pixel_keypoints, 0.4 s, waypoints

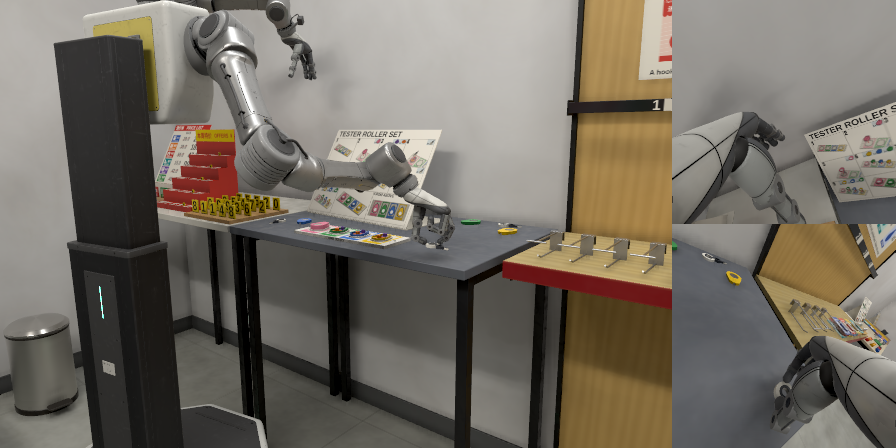R 237 48 1335, 2 98 19, 100 -1 -9, 12, tips 16 31 123, 18 72 124, 7 48 68, -11 46 61. L -117 -525 1896, 2 98 19, -51 18 -84, 104, tips 9 10 133, 25 -112 135, 7 -113 135, -11 -113 131. Base. Camera 1196, -3 -98 -19

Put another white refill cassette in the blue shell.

R592450502588521501597521502t501507498i501492498m500500500r500500500 L465223500456275500476278500 B500500500
